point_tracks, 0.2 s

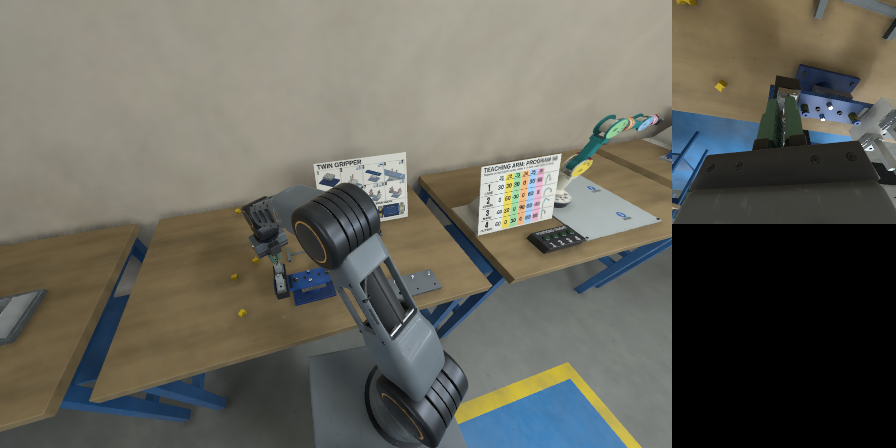R -201 102 724, -1 70 71, 78 -44 44, 8. Base. Head -10 46. Camera 763, 0 -69 -72
0: (264.7, 229.4, 0.639)
1: (268.9, 256.7, 0.718)
2: (276.6, 252.5, 0.730)
base: (0.000, 0.000, 0.000)
head: (-0.175, 0.803)

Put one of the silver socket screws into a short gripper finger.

0: (264.9, 229.0, 0.640)
1: (270.1, 255.7, 0.722)
2: (275.7, 252.6, 0.731)
head: (-0.172, 0.804)
